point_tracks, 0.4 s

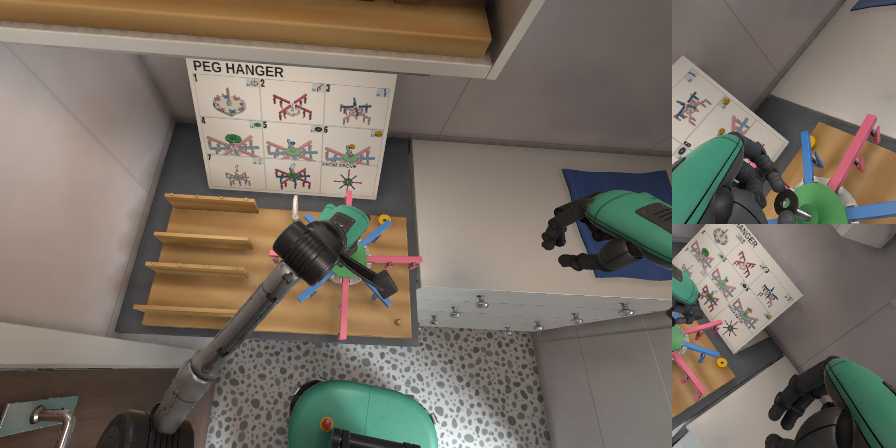R 292 33 426, -6 40 91, -33 -87 36, 10, tips 15 34 124, 24 59 125, 7 59 125, -10 40 66, -21 39 59. L 26 43 612, 0 43 90, -48 79 -38, 9, tips 17 -30 106, 18 -63 108, 6 -44 65, -10 -42 57, -22 -41 52. Base. Camera 747, 6 -40 -92
0: (647.9, 207.4, 0.316)
1: (568.6, 259.3, 0.420)
2: (555.2, 238.6, 0.431)
3: (0.015, 0.034, 0.124)
4: (0.024, 0.059, 0.125)
5: (0.007, 0.059, 0.125)
6: (-0.010, 0.040, 0.066)
7: (-0.021, 0.039, 0.059)
10: (352.4, 217.2, 0.503)
11: (345.6, 252.7, 0.606)
12: (352.9, 239.8, 0.617)
13: (0.017, -0.030, 0.106)
14: (0.018, -0.063, 0.108)
15: (0.006, -0.044, 0.065)
16: (-0.010, -0.042, 0.057)
17: (-0.022, -0.041, 0.052)
base: (0.000, 0.000, 0.000)

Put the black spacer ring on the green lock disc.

0: (647.4, 207.4, 0.316)
1: (568.2, 259.2, 0.420)
2: (554.9, 238.7, 0.431)
7: (-0.021, 0.039, 0.060)
10: (350.2, 220.2, 0.512)
11: (345.0, 252.7, 0.616)
12: (349.9, 243.9, 0.624)
13: (0.016, -0.031, 0.105)
14: (0.019, -0.058, 0.106)
15: (0.006, -0.045, 0.065)
16: (-0.011, -0.042, 0.057)
17: (-0.021, -0.041, 0.052)
